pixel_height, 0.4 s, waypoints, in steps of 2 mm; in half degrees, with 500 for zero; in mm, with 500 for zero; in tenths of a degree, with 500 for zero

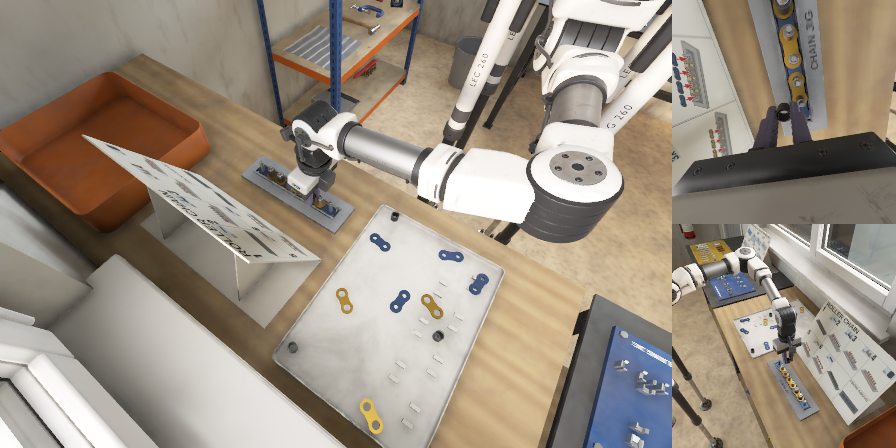R -54 593 427, -10 99 7, 58 0 82, 18. Base. Camera 1473, 0 86 51, 100 0 0

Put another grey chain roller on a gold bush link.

R290173439502500503482 B500500500
